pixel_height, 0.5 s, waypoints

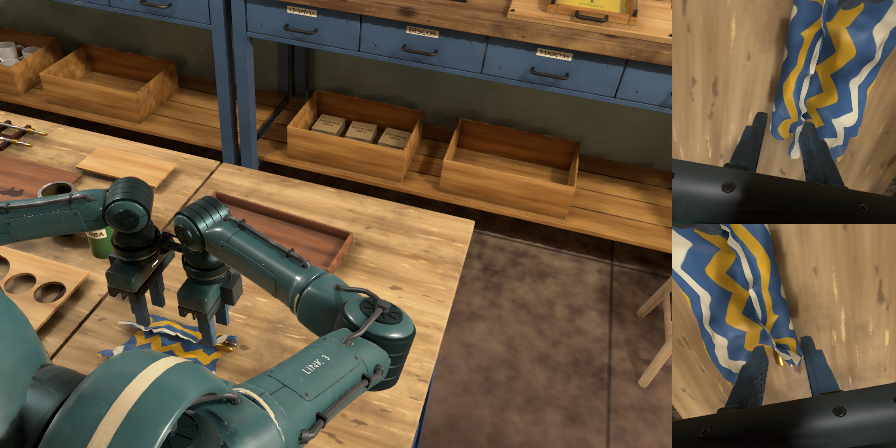R -157 779 691, 1 100 0, 32 0 95, 34. L -265 777 725, 0 100 0, -33 0 -95, 34. Base. Camera 816, 2 63 77, 100 -4 0

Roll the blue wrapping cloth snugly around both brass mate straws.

R215333023499501501504 L151314025500500500504 B500500500
